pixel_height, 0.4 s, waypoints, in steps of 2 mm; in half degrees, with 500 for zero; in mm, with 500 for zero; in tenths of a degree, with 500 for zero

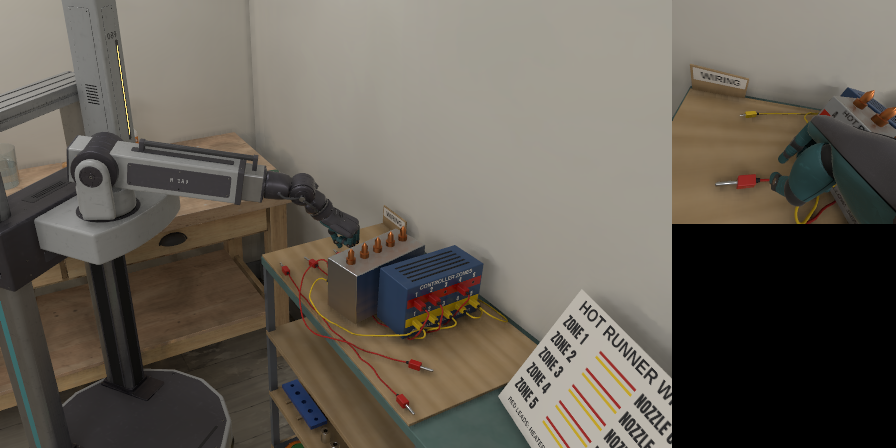R 39 955 1620, 3 98 22, 99 0 -10, 2, tips 15 32 122, 16 63 122, 6 36 87, -9 31 78, -18 32 70. Base. Camera 1884, 1 48 88, 100 -1 0

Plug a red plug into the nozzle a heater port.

R344250451502444501501t500500500i500500500m500500500r500500499l501500500 B500500500
